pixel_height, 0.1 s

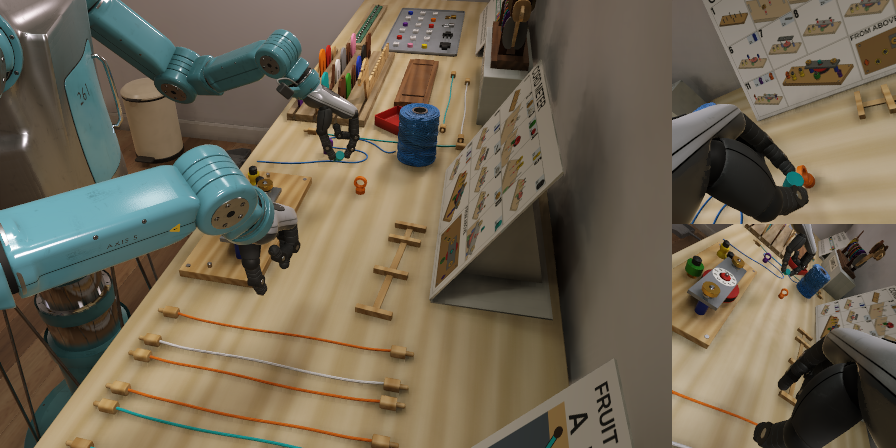R -89 490 562, 0 100 0, 47 0 89, 25, tips 15 19 124, 15 75 125, 7 43 74. L 3 544 984, 4 98 -19, -98 0 -19, 6, tips 15 -31 124, 16 -60 125, 7 -44 68. Base. Camera 643, -1 59 81, 100 1 0

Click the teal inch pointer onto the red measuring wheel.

R272272152500500500499t500500500i500499500m500500500 L340158096489500498494t501496499i500503499m500500500 B500500500
